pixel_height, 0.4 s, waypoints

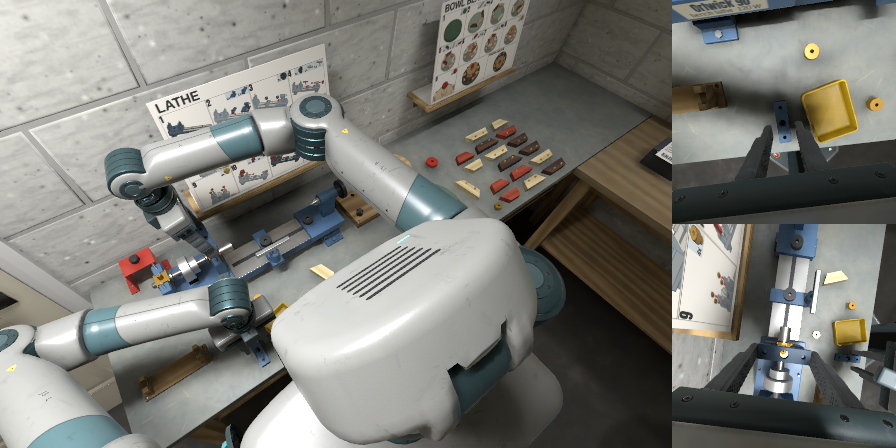R -304 697 448, 18 98 12, 56 0 -83, 85. L -186 864 252, 0 100 0, 81 0 59, 38. Base. Camera 926, 1 82 58, 100 -1 0

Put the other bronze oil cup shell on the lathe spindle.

R204240217500500500490 L255347029500500500501 B500500500
